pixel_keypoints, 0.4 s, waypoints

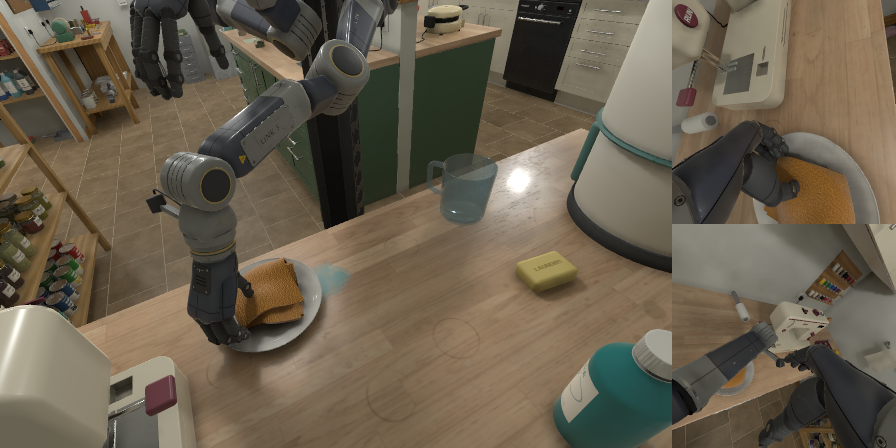R -195 -215 468, 10 75 65, -33 64 -69, 96, tips 15 -12 123, 21 106 124, 4 106 125, -13 107 122, -28 104 102. L -161 140 542, 30 48 83, 36 -86 36, 43, tips 15 -18 125, 21 -76 125, 4 -75 125, -12 -76 122, -28 -78 109. Camera 487, -10 -75 -65

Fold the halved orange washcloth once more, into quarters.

R326128500386257500336296500 L352592494412594500390660490t500507500i500493500m500493500r500493500l500494500
